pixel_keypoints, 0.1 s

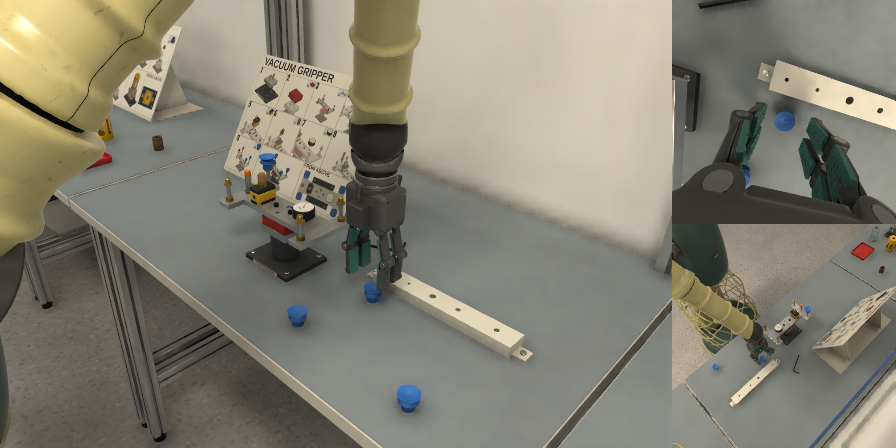R 61 70 925, 0 88 48, 71 34 -62, 54. Camera 576, -1 -87 -48

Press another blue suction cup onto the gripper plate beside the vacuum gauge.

R538464500
